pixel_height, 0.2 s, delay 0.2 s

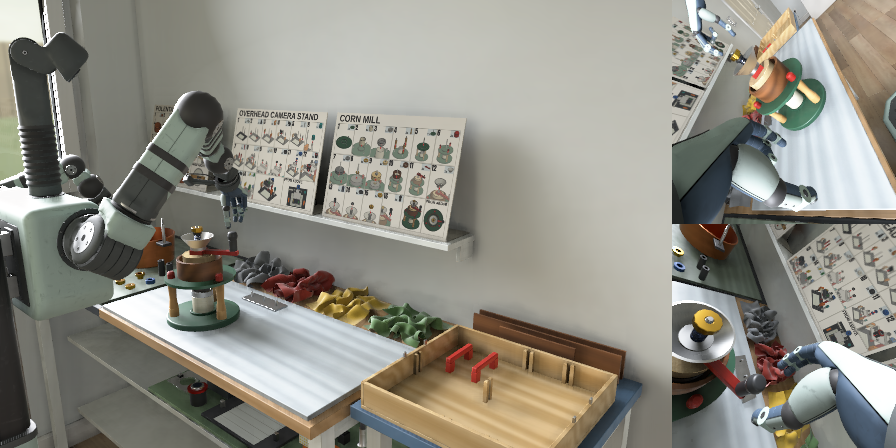R -273 364 1452, 1 100 0, 20 0 98, 55, tips 13 5 105, 20 72 106, 5 72 105, -8 34 55. L -619 474 1586, 0 100 0, -97 -1 23, 40, tips 13 -3 104, 13 -75 106, 5 -36 62, -8 -34 55. Base. Camera 657, 0 25 97, 100 1 0

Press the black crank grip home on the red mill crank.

R231230262500500500494t500503500i500499500m500497499r500500500 L123247183500500500499t500499500i500501500m500500499r500500500 B500500500
